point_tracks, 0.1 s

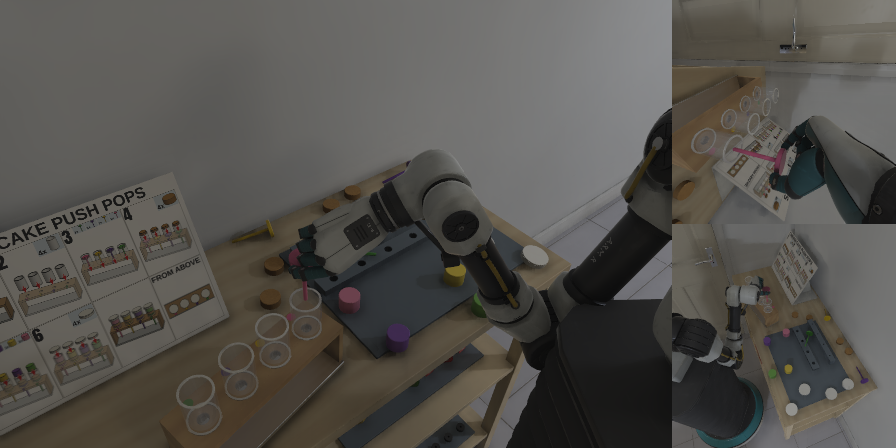R -43 52 758, -63 20 75, -57 53 -63, 24, tips 15 20 124, 15 72 125, 6 45 62, -10 42 56, -22 42 51. Base. Camera 803, 1 -76 -65
0: (360.3, 244.9, 0.669)
1: (314.4, 250.3, 0.772)
2: (296.3, 267.2, 0.745)
3: (0.015, 0.020, 0.124)
4: (0.015, 0.072, 0.125)
5: (0.006, 0.045, 0.062)
6: (-0.010, 0.042, 0.056)
7: (-0.022, 0.042, 0.051)
base: (0.000, 0.000, 0.000)

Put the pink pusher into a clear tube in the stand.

0: (359.5, 257.2, 0.682)
1: (311.5, 263.7, 0.781)
2: (299.8, 274.8, 0.763)
3: (0.016, 0.029, 0.123)
4: (0.016, 0.062, 0.124)
7: (-0.021, 0.042, 0.051)
